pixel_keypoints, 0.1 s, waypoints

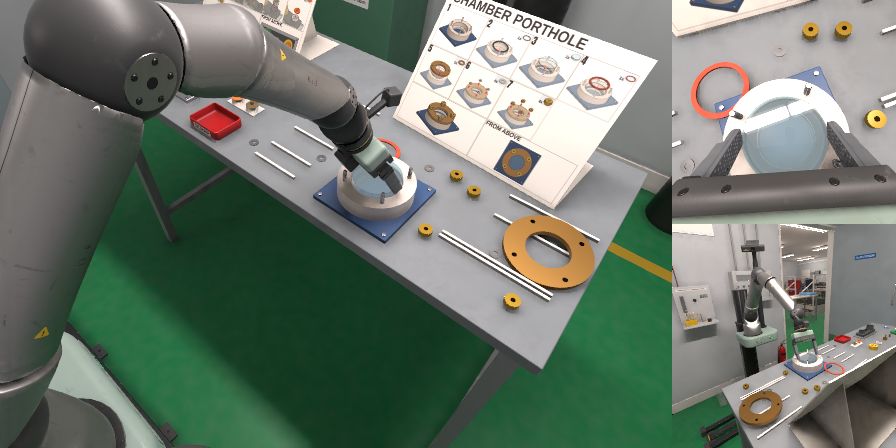R 81 -103 818, 40 35 85, 56 64 -53, 96. Base. Camera 621, 2 -65 -76

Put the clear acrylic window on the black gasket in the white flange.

R519374505525399501558446508 B500500500
